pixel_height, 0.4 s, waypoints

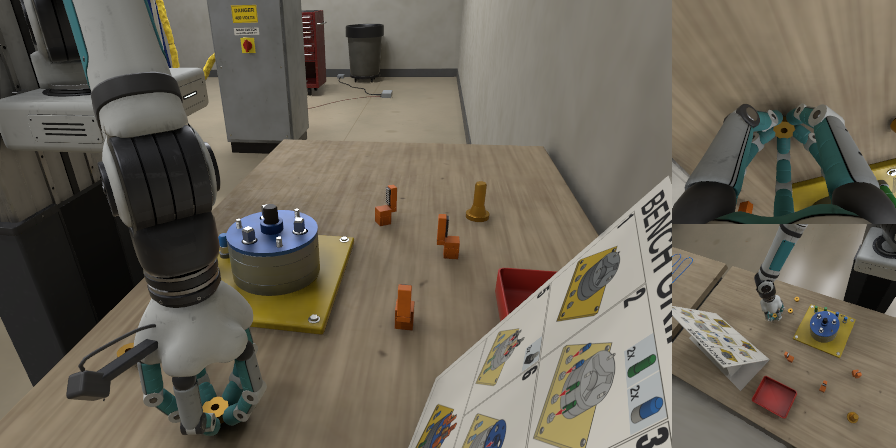R -137 375 328, 0 100 1, 0 -1 100, 20, tips 0 -17 146, 17 -5 146, 10 15 146, -12 15 146, -17 -5 146. Base. Camera 392, -2 46 89, 100 4 0

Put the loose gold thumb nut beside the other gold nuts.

R214407016500500500504t500498500i502499501m500501500r499502500l498500500 B500500500
